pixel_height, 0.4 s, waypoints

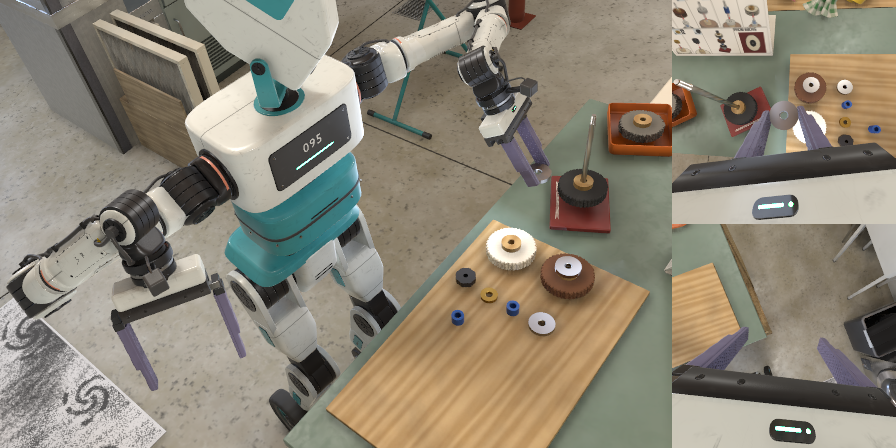R -345 827 520, 11 94 -32, -95 0 -32, 128. L 266 948 983, 42 87 -26, -52 0 -86, 50. Camera 1166, -11 72 68, 99 15 0

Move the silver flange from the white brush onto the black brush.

R195363340 L566122302500491499493
